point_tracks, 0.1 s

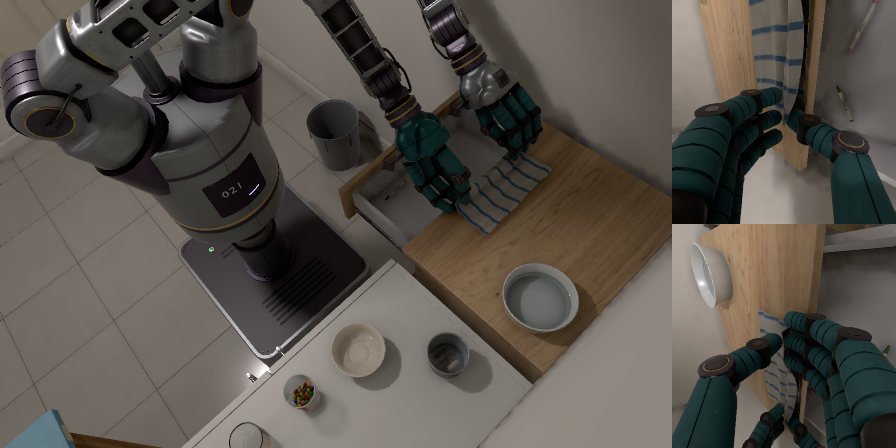R 305 -73 1185, 58 76 27, -34 -7 94, 4, tips 0 -18 232, 37 13 234, 0 14 235, -37 13 235. L 474 -211 1238, 57 77 27, -34 -7 94, 4, tips 0 16 231, 37 -15 234, 0 -16 235, -37 -14 234. Camera 1220, -15 -49 -86
0: (431.3, 155.7, 1.152)
1: (459.3, 194.2, 1.174)
2: (453.7, 194.0, 1.196)
3: (0.000, -0.018, 0.232)
4: (0.037, 0.013, 0.234)
5: (0.000, 0.014, 0.235)
6: (-0.037, 0.013, 0.235)
10: (493.5, 104.1, 1.206)
11: (512.4, 143.0, 1.249)
12: (518.7, 142.2, 1.227)
13: (0.000, 0.016, 0.231)
14: (0.037, -0.015, 0.234)
15: (0.000, -0.016, 0.235)
16: (-0.037, -0.014, 0.234)

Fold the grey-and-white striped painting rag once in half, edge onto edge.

0: (432.2, 155.1, 1.146)
1: (461.0, 193.8, 1.165)
2: (453.9, 193.6, 1.193)
3: (0.000, -0.019, 0.232)
4: (0.037, 0.017, 0.234)
5: (0.000, 0.017, 0.235)
6: (-0.037, 0.017, 0.235)
10: (494.6, 103.5, 1.199)
11: (512.7, 142.7, 1.246)
12: (520.9, 141.7, 1.217)
13: (0.000, 0.020, 0.231)
14: (0.037, -0.018, 0.234)
15: (0.000, -0.017, 0.234)
16: (-0.037, -0.017, 0.234)
